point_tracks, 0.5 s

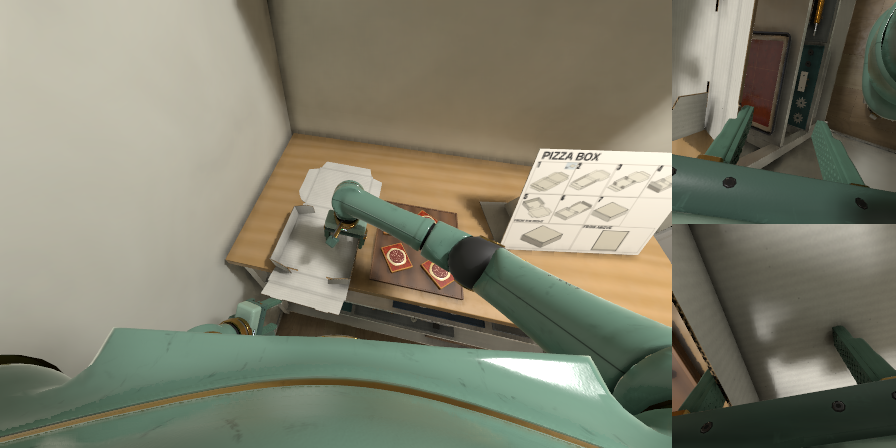R 26 53 708, -2 54 84, -97 -22 12, 94. L -162 235 585, 34 6 94, -21 98 2, 60. Base. Camera 1513, 0 -55 -83
0: (345.7, 218.6, 0.607)
1: (361.1, 244.0, 0.701)
2: (325.9, 235.8, 0.714)
10: (239.0, 331.3, 0.472)
11: (269.8, 327.8, 0.586)
12: (276.2, 298.1, 0.584)
base: (0.000, 0.000, 0.000)

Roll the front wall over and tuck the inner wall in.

0: (344.7, 220.0, 0.612)
1: (361.1, 245.0, 0.704)
2: (325.9, 237.2, 0.720)
10: (238.3, 326.8, 0.467)
11: (269.9, 323.5, 0.581)
12: (276.0, 293.5, 0.579)
